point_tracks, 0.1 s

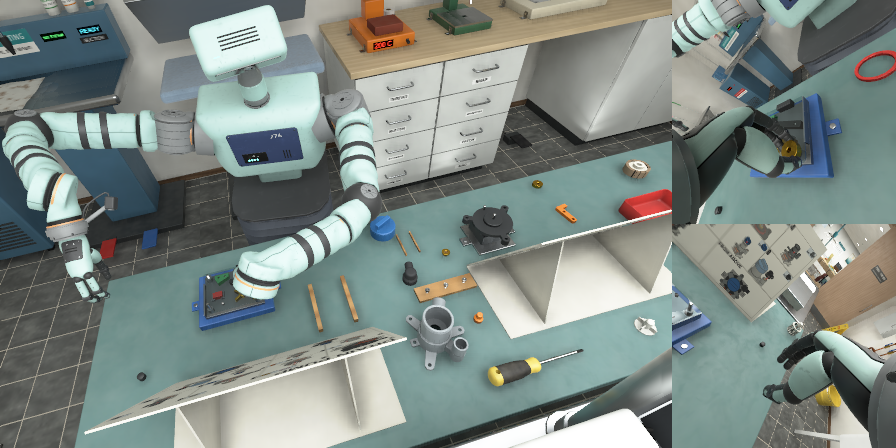R -470 124 732, 8 67 74, 25 70 -66, 35, tips 12 16 105, 18 63 105, 3 63 106. L -181 151 803, 7 67 74, 73 47 -50, 17, tips 12 -22 104, 18 -53 106, 3 -51 105. Base. Camera 738, -8 -67 -74
0: (66.5, 247.5, 0.643)
1: (105.9, 273.1, 0.750)
2: (101.2, 295.3, 0.713)
3: (0.012, 0.016, 0.105)
4: (0.018, 0.063, 0.105)
5: (0.003, 0.063, 0.106)
10: (239.3, 258.8, 0.714)
11: (258.9, 295.7, 0.793)
12: (248.7, 286.2, 0.812)
13: (0.012, -0.022, 0.104)
14: (0.018, -0.053, 0.106)
15: (0.003, -0.051, 0.105)
base: (0.000, 0.000, 0.000)

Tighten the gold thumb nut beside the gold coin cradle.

0: (66.4, 247.4, 0.643)
1: (105.8, 273.1, 0.750)
2: (101.2, 295.3, 0.714)
3: (0.013, 0.015, 0.105)
5: (0.003, 0.064, 0.106)
10: (239.1, 258.5, 0.715)
11: (257.3, 293.7, 0.797)
12: (250.8, 287.7, 0.809)
13: (0.013, -0.023, 0.104)
14: (0.018, -0.052, 0.105)
15: (0.003, -0.051, 0.104)
